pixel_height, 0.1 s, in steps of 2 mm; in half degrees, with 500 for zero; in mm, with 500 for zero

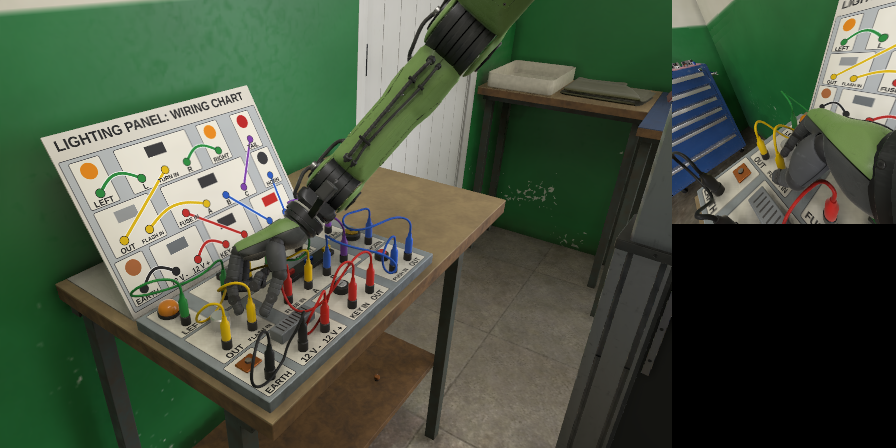R -118 456 607, -7 74 -67, -99 0 10, 11, tips 15 28 125, 15 65 125, 6 43 74, -10 40 66. Camera 1332, 0 47 88, 100 -1 0

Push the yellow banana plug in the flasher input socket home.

R251304439500500500499t500499500i500500500m500500500r500500500
